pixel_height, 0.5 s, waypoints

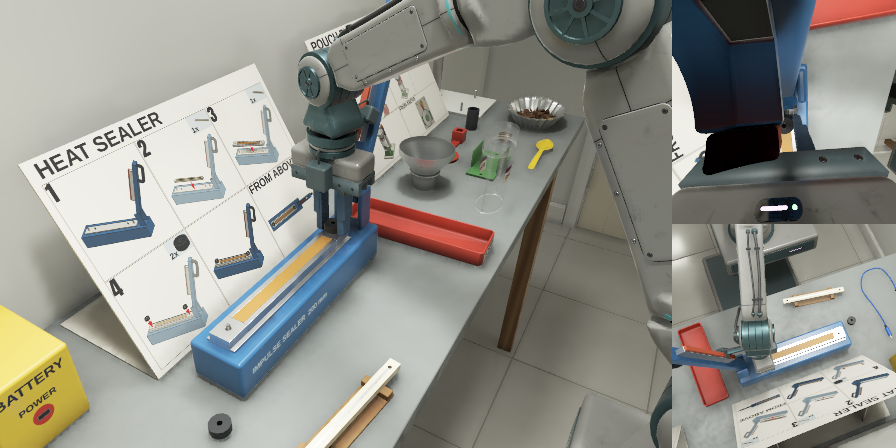R -4 451 679, 0 100 0, 85 0 -53, 25. Camera 544, 0 55 83, 100 0 0

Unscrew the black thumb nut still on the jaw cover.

R331222094500405500491
